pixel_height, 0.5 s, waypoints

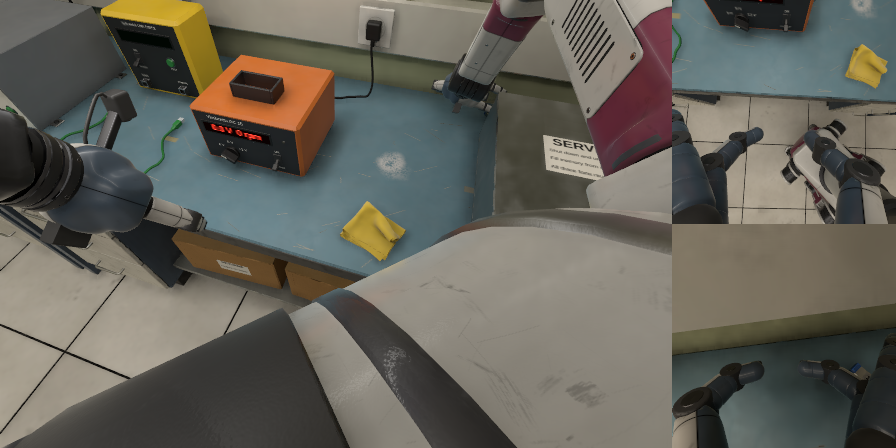R 322 463 749, 26 60 76, 94 4 -35, 33, tips 0 -29 131, 23 102 130, 0 21 129, -23 100 131. L -206 313 234, 15 90 41, 94 -1 -33, 45, tips 0 32 145, 23 -103 129, 0 -31 147, -23 -100 131. Camera 505, 0 82 58, 100 0 0

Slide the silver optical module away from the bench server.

R457095033500500500499t500504498i500501498m500503501r500502498 L172215192500500500501t500501500i500500501m500499500r500497497
